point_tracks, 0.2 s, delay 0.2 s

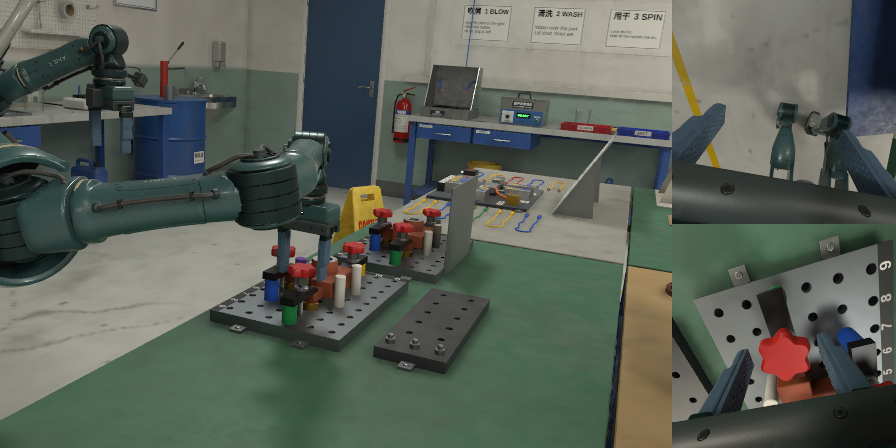R -58 79 1183, -7 97 24, -89 -17 42, 64. L -471 -167 1417, -6 97 24, 73 21 -65, 110. Base. Camera 467, 7 -97 -24
0: (305.5, 201.0, 1.155)
1: (322.9, 273.0, 1.165)
2: (280.8, 263.6, 1.201)
10: (108.7, 84.3, 1.388)
11: (125.9, 147.0, 1.374)
12: (94.1, 138.9, 1.459)
base: (0.000, 0.000, 0.000)

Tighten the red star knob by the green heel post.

0: (305.1, 200.7, 1.156)
1: (324.1, 267.0, 1.198)
2: (277.9, 269.0, 1.170)
10: (108.7, 84.3, 1.388)
11: (125.8, 147.1, 1.374)
12: (94.1, 138.9, 1.459)
